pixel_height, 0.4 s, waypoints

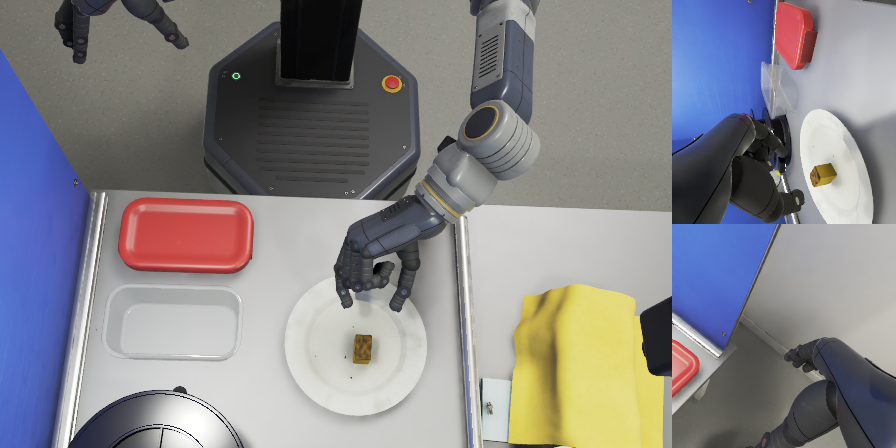R -189 688 498, 9 99 -7, -99 8 -13, 96, tips 15 -12 123, 21 106 124, 4 106 125, -13 107 122, -28 104 102. L 104 795 230, -4 68 -73, 100 2 -4, 27, tips 15 -18 124, 15 -76 125, 6 -43 74, -10 -40 66, -21 -39 59. Camera 877, 7 92 38, 100 -8 0

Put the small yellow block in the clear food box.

R128045189500500500500 L371299080498505498501t500500500i500500500m500500500r500500500l500500500
